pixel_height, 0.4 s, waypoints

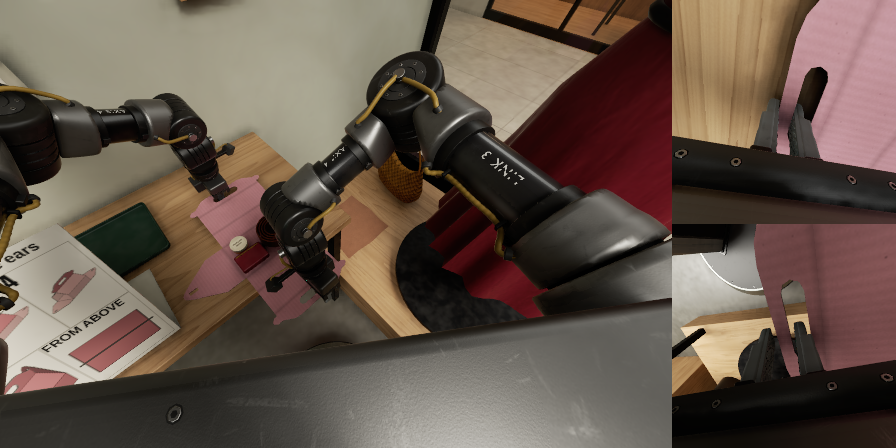R -33 606 189, 14 98 -15, -68 21 71, 23. L -352 589 481, -15 98 15, 67 21 -71, 13. Base. Camera 604, 0 84 54, 100 0 0

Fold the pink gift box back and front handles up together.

R322292000500500500487 L218194015500500500498 B500500500
